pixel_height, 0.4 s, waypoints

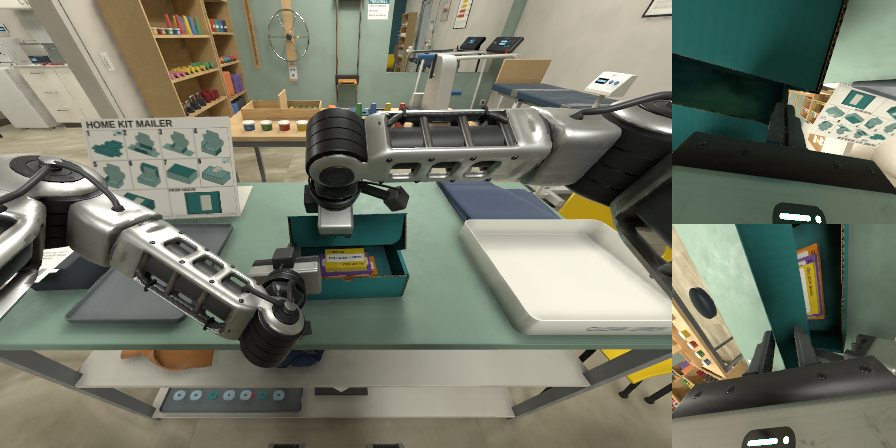R -2 270 330, -1 87 50, 1 50 -87, 28. L -87 339 322, -6 32 95, -100 4 -7, 2. Base. Head 0 40. Camera 449, 0 64 77, 100 0 0

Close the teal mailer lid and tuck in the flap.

R335222172504501500498 L293249111499501499498 B500500500 E500500
